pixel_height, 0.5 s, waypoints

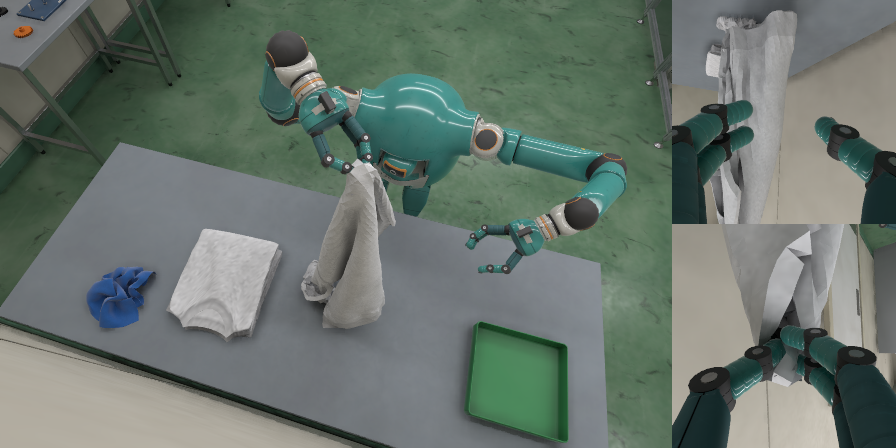R 41 537 397, 52 43 -74, 82 0 58, 0, tips 0 -7 146, 12 5 147, -12 6 147. L 358 852 368, -81 55 -20, 24 0 -97, 49, tips 0 34 146, 12 -32 147, -12 -32 146. Base. Camera 1218, 1 88 47, 100 -1 0

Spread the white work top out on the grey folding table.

R357168681500500500500t500528482i500479488m500477487 L494228442500499500577t500540500i500458500m500459500 B500500500
